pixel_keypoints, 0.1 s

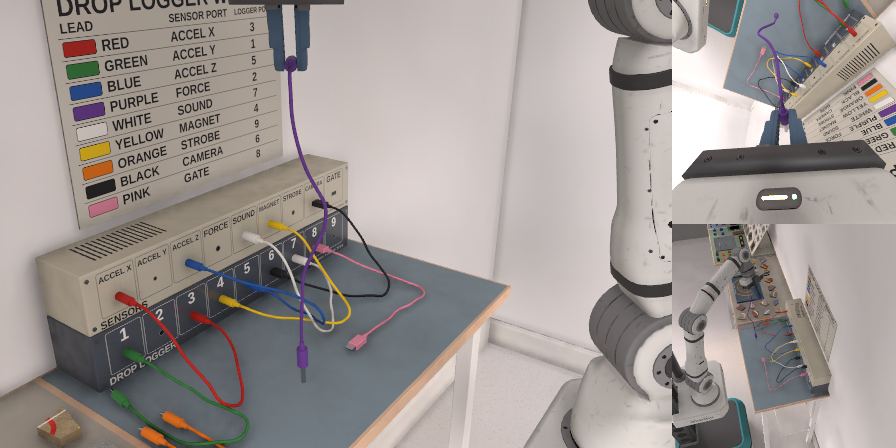R -49 -179 686, -1 67 75, -100 1 -2, 13. Camera 1340, 0 -92 -39

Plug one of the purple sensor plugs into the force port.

R449132510463282507445282507
